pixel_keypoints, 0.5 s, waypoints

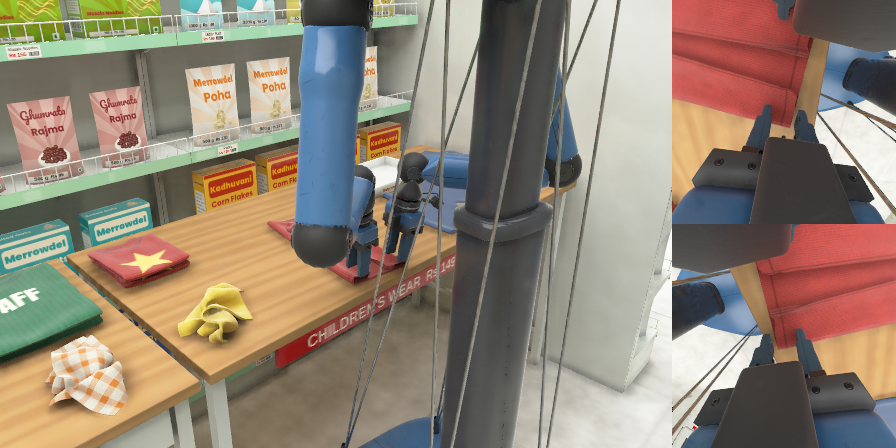R 150 71 1378, -13 89 44, -57 -43 70, 34. L 51 99 1316, 2 85 52, 58 42 -70, 34. Base. Camera 1454, -1 -92 -40

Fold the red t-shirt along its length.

R567488507565560506551545506 L520510507527581507514565507 B500500500
